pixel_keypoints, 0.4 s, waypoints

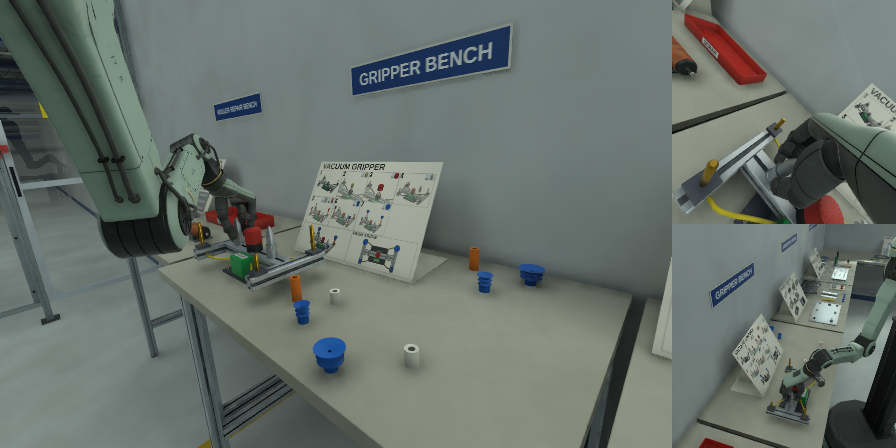R -278 23 931, 6 96 26, 50 -26 83, 17, tips 20 37 148, 30 74 150, 8 73 149, -13 51 67. Base. Camera 1193, -7 -96 -26

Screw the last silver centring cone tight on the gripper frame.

R396447501399511509406509493t503525491i498488496m500490496r500499500 B500500500
